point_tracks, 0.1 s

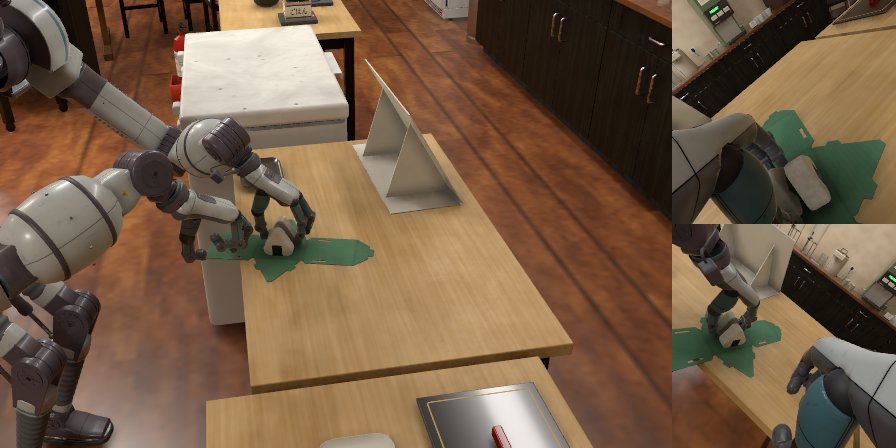R -232 64 1404, 3 85 52, 92 -22 31, 26, tips 24 26 133, 25 91 135, 8 54 93. L -127 21 1660, 2 85 52, -99 -5 12, 61, tips 21 -17 153, 29 -98 154, 6 -100 154. Base. Camera 1674, -3 -85 -52
0: (210.7, 202.9, 1.341)
1: (206.3, 258.2, 1.397)
2: (229.2, 252.8, 1.411)
3: (0.024, 0.026, 0.133)
4: (0.025, 0.091, 0.135)
5: (0.008, 0.054, 0.093)
10: (277.5, 187.1, 1.597)
11: (263.8, 231.2, 1.665)
12: (297.8, 233.0, 1.655)
13: (0.021, -0.017, 0.153)
14: (0.029, -0.098, 0.154)
15: (0.006, -0.100, 0.154)
base: (0.000, 0.000, 0.000)

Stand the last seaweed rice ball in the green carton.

0: (210.7, 202.9, 1.341)
1: (206.4, 258.2, 1.396)
2: (229.1, 252.7, 1.411)
10: (278.2, 189.7, 1.601)
11: (267.7, 233.8, 1.668)
12: (295.5, 235.2, 1.660)
13: (0.022, -0.029, 0.152)
14: (0.029, -0.090, 0.154)
15: (0.006, -0.097, 0.153)
